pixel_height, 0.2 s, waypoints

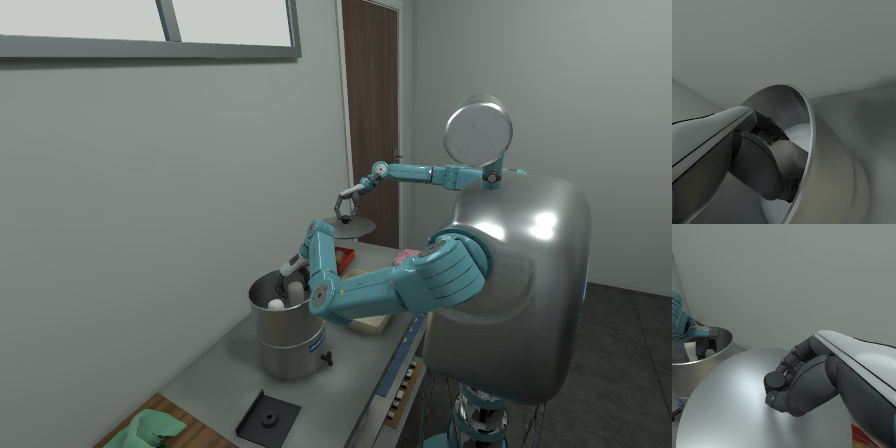R -5 480 1129, -22 80 -56, -96 -9 26, 22, tips 15 27 124, 21 67 125, 4 60 125. L -187 622 886, 1 100 1, 96 -1 28, 55, tips 15 -11 124, 21 -81 125, 4 -82 125. Base. Camera 851, -4 41 91, 100 9 0

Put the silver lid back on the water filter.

R345216371500500500485t500510497i499495499m500497499 L295289229499470501492t500495500i500505500m500505500 B500500500
